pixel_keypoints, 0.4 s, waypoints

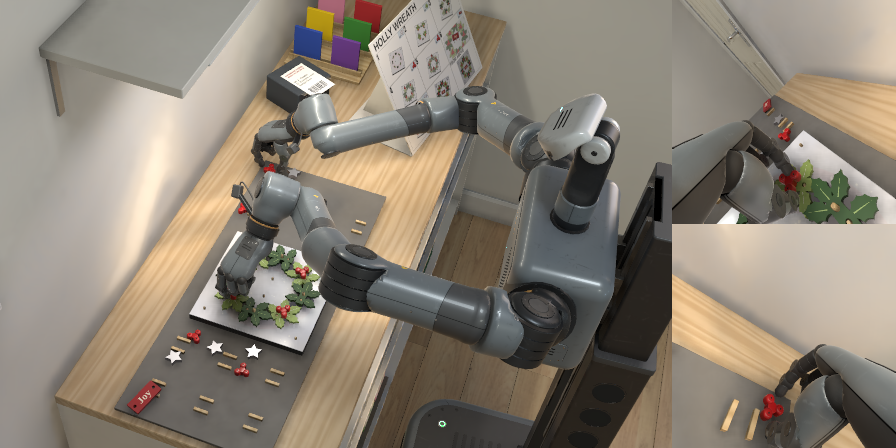R -149 -141 2106, -6 67 74, -85 -42 31, 17, tips 17 23 123, 25 69 124, 6 44 75, -13 40 66. L -199 129 1810, -8 69 72, 53 -58 62, 6, tips 17 -31 123, 25 -63 124, 6 -45 64, -14 -43 56. Base. Camera 1486, 7 -68 -73

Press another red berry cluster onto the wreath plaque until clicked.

R436351500441413501430405500t500500500i500500500m500500500r500500500 L400536501403592500397601503t502490498i499510497m500500500r500500500 B500500500
